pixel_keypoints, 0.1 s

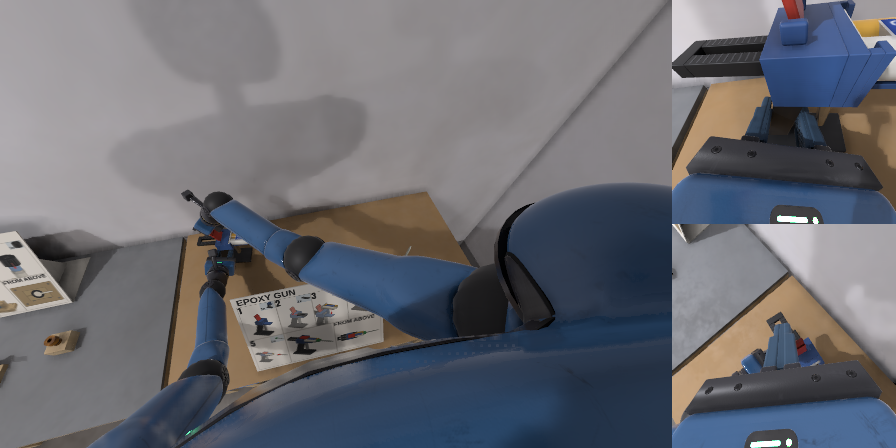R -450 14 824, -59 29 76, 30 -79 54, 0. L -437 105 952, -20 -50 84, 96 7 28, 34. Base. Camera 903, 0 -57 -82

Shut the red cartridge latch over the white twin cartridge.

R378488501368510497373499504 L383568499393538495387537504 B500500500
